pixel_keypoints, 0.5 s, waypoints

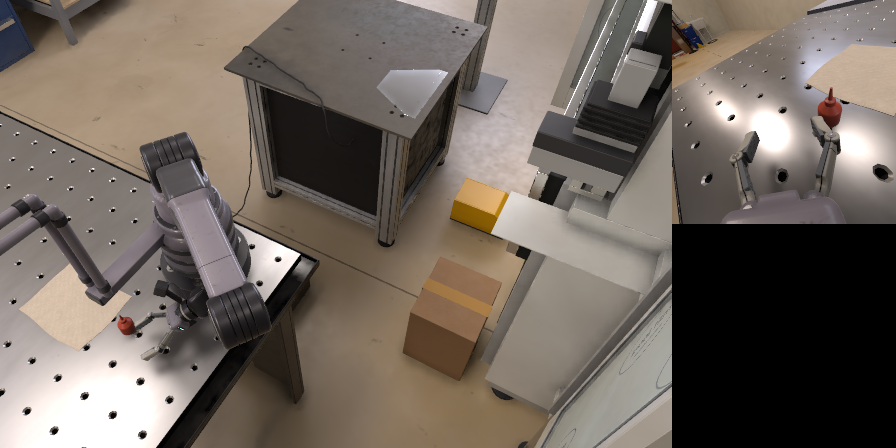R -399 240 1097, -83 54 12, -38 -72 58, 66. Camera 1043, -1 -63 -78

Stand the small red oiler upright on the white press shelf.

R356625508309680522313627524
